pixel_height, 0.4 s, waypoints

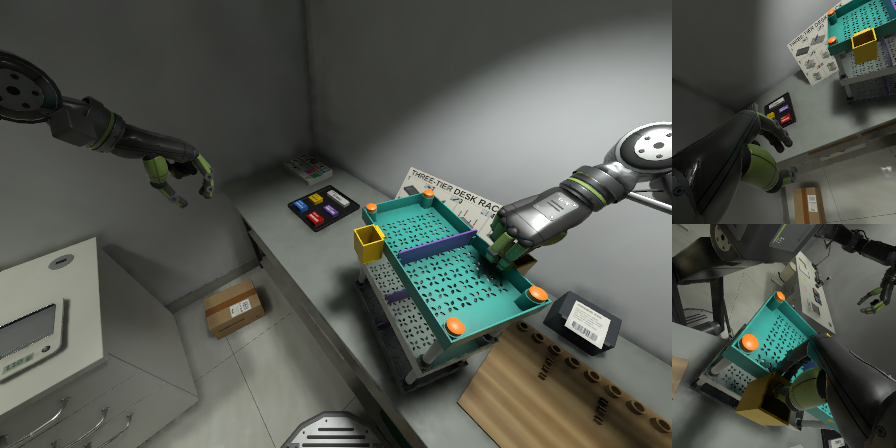R 308 328 256, -7 99 10, -95 -4 -31, 5, tips 16 35 124, 24 55 126, 6 56 125, -10 43 56, -22 42 51. L -270 250 347, 0 100 0, -64 0 -77, 26, tips 15 -26 124, 24 -67 125, 6 -67 125, -10 -41 66, -21 -39 59. Base. Head 0 43. Camera 687, 0 68 73, 100 0 0

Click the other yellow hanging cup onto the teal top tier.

R500261352500500500495t503516494i498490496m500493497r500500500l501500500 L193195437500500500501t501500500i500500500m500500500r500500499l501500499 B500500500 E501500
